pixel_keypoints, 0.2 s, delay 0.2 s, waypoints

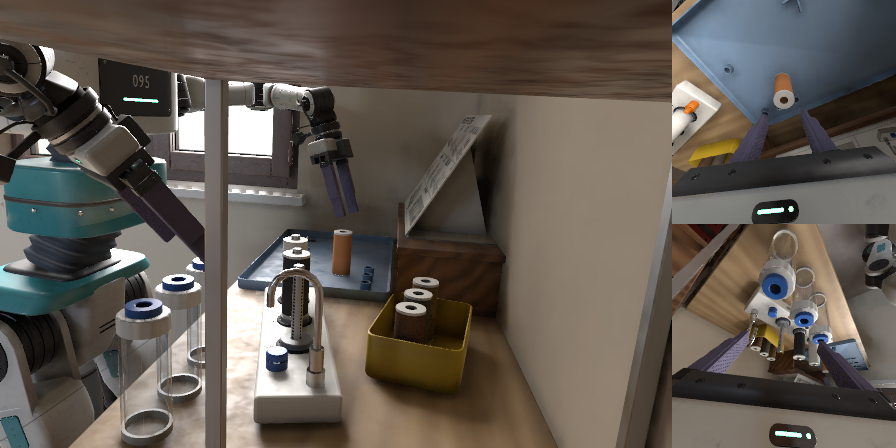R -181 22 611, 46 69 56, -62 -20 76, 128. L 25 -33 1170, 25 97 5, 44 -17 88, 60. Base. Camera 381, 5 -98 -21

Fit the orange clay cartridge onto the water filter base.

R283414501378547500330505501 L496423507515493507501501508 B500500500
